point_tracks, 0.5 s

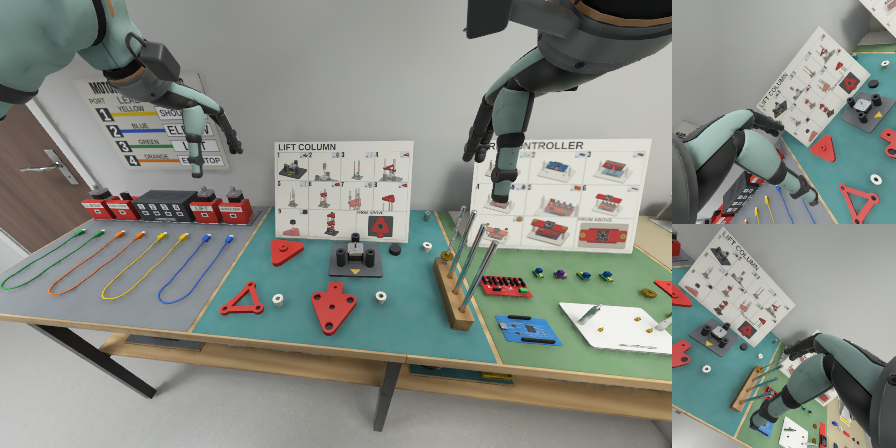R 160 -58 241, 5 80 60, 22 -59 78, 81, tips 13 -10 103, 18 89 104, 3 89 105. L -186 -104 356, 5 80 60, -22 59 -78, 81, tips 13 10 103, 18 -89 104, 3 -90 105. Base. Camera 466, -5 -80 -59
0: (539.8, 18.3, 0.169)
1: (500.5, 191.4, 0.202)
2: (471.9, 152.5, 0.280)
3: (0.013, -0.010, 0.103)
4: (0.018, 0.089, 0.104)
5: (0.003, 0.089, 0.105)
10: (183.9, 65.1, 0.284)
11: (195.6, 170.4, 0.317)
12: (235.7, 147.0, 0.395)
13: (0.013, 0.010, 0.103)
14: (0.018, -0.089, 0.104)
15: (0.003, -0.090, 0.105)
base: (0.000, 0.000, 0.000)

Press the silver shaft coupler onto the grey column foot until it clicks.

0: (521.7, 28.1, 0.183)
1: (488.8, 188.4, 0.214)
2: (464.4, 152.9, 0.293)
10: (190.5, 70.7, 0.299)
11: (200.4, 170.6, 0.330)
12: (238.4, 148.6, 0.409)
base: (0.085, 0.021, 0.104)
